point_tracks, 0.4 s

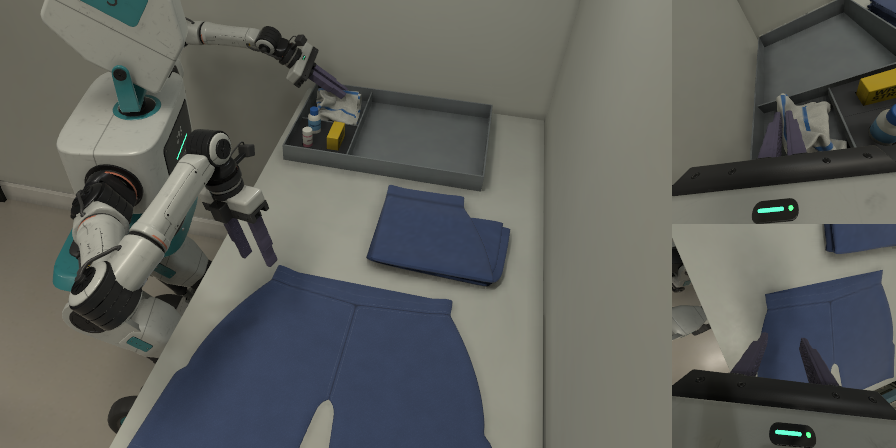R -156 61 1193, 25 75 62, 79 21 -57, 59. L 17 -393 1774, 80 48 36, -25 81 -53, 8. Base. Camera 1009, 1 -73 -69
0: (235.7, 207.6, 1.119)
1: (242.7, 248.8, 1.216)
2: (271.3, 258.3, 1.170)
10: (307.6, 67.7, 1.730)
11: (339.4, 94.2, 1.767)
12: (341.7, 87.6, 1.782)
base: (0.000, 0.000, 0.000)

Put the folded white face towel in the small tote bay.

10: (309.9, 69.6, 1.757)
11: (340.8, 96.4, 1.789)
12: (343.0, 90.8, 1.805)
